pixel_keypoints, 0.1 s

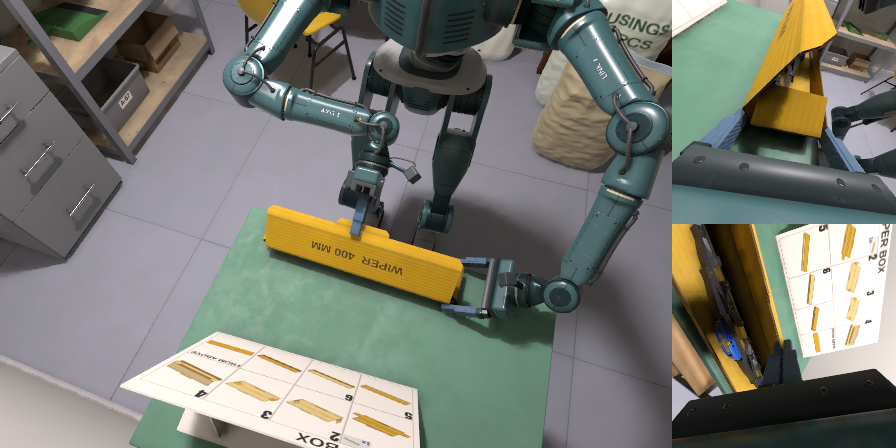R 41 11 857, -26 96 5, -20 0 -98, 1. L 251 130 898, -79 1 61, 33 -83 44, 97. Base. Camera 871, -4 -49 -87

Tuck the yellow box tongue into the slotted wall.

R535422515520506506518507513 L674596500621555499610625502 B500500500
